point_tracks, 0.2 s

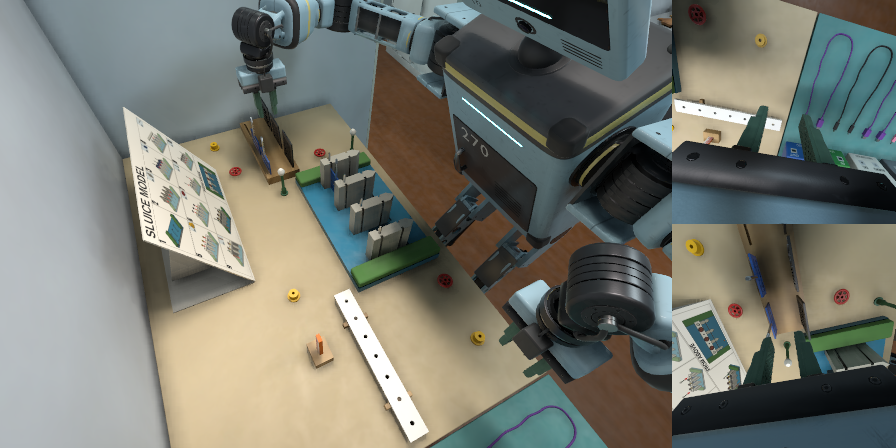R -183 -303 932, -1 62 79, 90 -33 27, 27. L 274 192 519, -1 61 79, 44 71 -55, 41. Base. Camera 757, 1 -61 -79
0: (259.0, 65.7, 0.838)
1: (257.9, 111.6, 0.926)
2: (274.8, 107.2, 0.939)
10: (561.5, 321.0, 0.424)
11: (534.7, 371.8, 0.503)
12: (505.0, 334.4, 0.536)
base: (0.000, 0.000, 0.000)

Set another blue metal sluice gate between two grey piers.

0: (245.8, 60.5, 0.856)
1: (245.6, 105.9, 0.944)
2: (262.3, 101.8, 0.957)
10: (561.6, 321.0, 0.424)
11: (534.8, 371.8, 0.503)
12: (505.2, 334.4, 0.536)
